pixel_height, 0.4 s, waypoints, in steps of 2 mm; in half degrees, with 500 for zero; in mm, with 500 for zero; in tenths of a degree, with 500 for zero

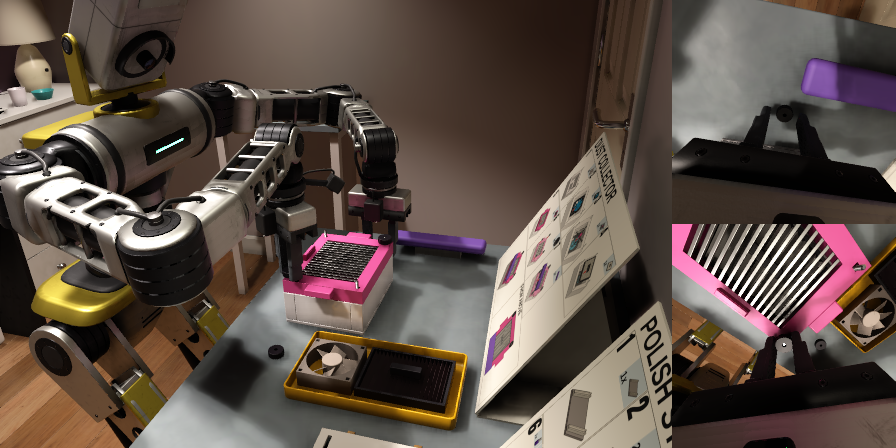R -98 452 801, -1 100 0, 56 0 -83, 22. L 59 522 990, 0 100 0, 92 0 -39, 37. Base. Camera 1351, -2 43 90, 100 6 0

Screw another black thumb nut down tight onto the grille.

R290268449500505500496 L380247415 B500500500
